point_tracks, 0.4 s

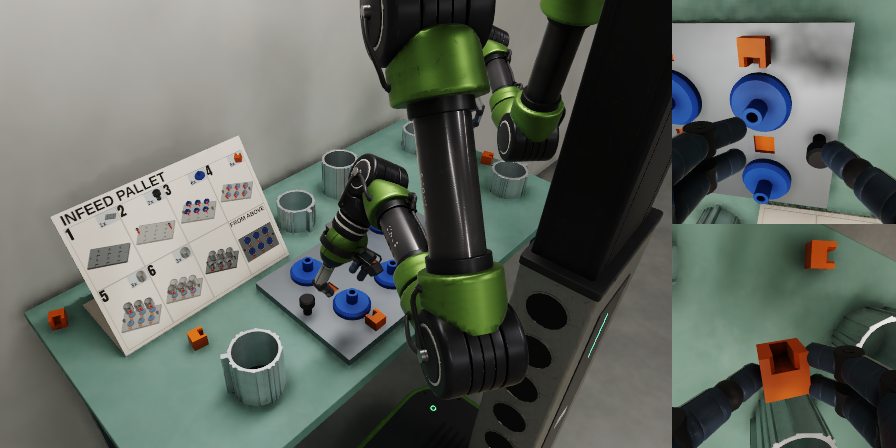R 347 -274 1485, 17 81 57, 93 6 -37, 25, tips 0 -21 145, 12 21 146, -12 21 146. L 14 106 1019, 1 63 78, -78 50 -39, 49, tips 0 34 145, 12 -33 146, -12 -32 146. Base. Camera 864, 0 -78 -62
0: (460.2, 81.0, 1.417)
1: (453.7, 122.9, 1.493)
2: (470.4, 122.8, 1.477)
3: (0.000, -0.021, 0.145)
4: (0.012, 0.021, 0.146)
5: (-0.012, 0.021, 0.146)
10: (342.9, 241.1, 0.926)
11: (328.2, 289.5, 1.006)
12: (356.6, 269.7, 1.033)
13: (0.000, 0.034, 0.145)
14: (0.012, -0.033, 0.146)
15: (-0.012, -0.032, 0.146)
base: (0.000, 0.000, 0.000)

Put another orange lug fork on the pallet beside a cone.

0: (441.9, 100.4, 1.305)
1: (438.1, 144.1, 1.381)
2: (450.1, 142.1, 1.379)
3: (0.000, -0.007, 0.140)
4: (0.012, 0.009, 0.142)
5: (-0.012, 0.009, 0.142)
10: (292.1, 225.0, 0.909)
11: (279.8, 278.1, 0.983)
12: (311.1, 260.2, 1.011)
13: (0.000, 0.035, 0.145)
14: (0.012, -0.032, 0.146)
